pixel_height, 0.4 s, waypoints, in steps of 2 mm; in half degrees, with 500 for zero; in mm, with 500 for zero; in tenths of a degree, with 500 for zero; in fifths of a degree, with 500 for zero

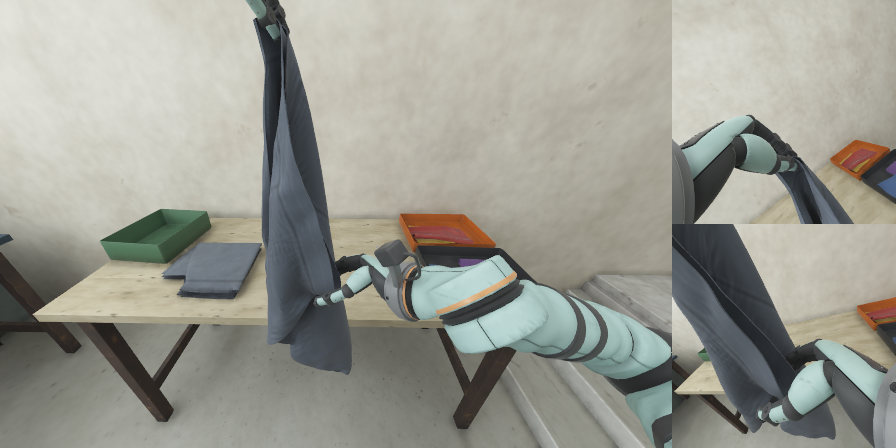R -14 244 257, -87 48 8, 16 12 98, 56, tips 13 5 105, 18 73 105, 3 74 105. L -67 -74 326, 47 80 38, -13 49 -86, 0, tips 12 -33 106, 18 -43 106, 3 -43 106. Base. Head 0 18. Camera 1351, 0 48 88, 100 0 0

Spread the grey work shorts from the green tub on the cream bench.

R326284553500500500501t500500499i500500500m500500500 L275026713t503476489i498517492m501508495 B500499500 E500500
